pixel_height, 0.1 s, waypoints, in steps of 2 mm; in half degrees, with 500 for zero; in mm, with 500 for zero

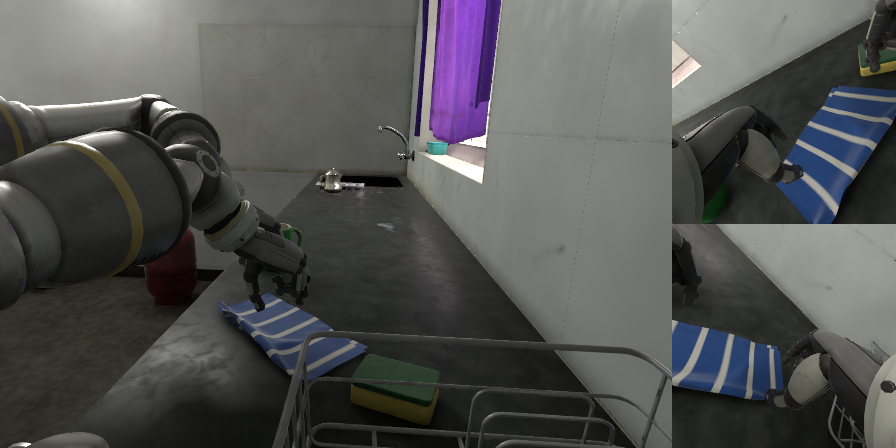R -68 226 493, 0 99 16, 96 -5 29, 25, tips 12 13 104, 13 65 105, 5 37 62, -8 34 55, -18 33 50. L -117 233 646, 6 99 -16, -96 1 -29, 25, tips 13 -13 105, 13 -65 105, 5 -36 63, -9 -34 56, -18 -33 50. Camera 1141, 1 24 97, 100 -2 0

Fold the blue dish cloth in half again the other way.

R273296457510524501499t500500500i500501500m500500499r500500501l500500500 L282261455491526496499t500500500i500501500m500500500r500500500l501500499
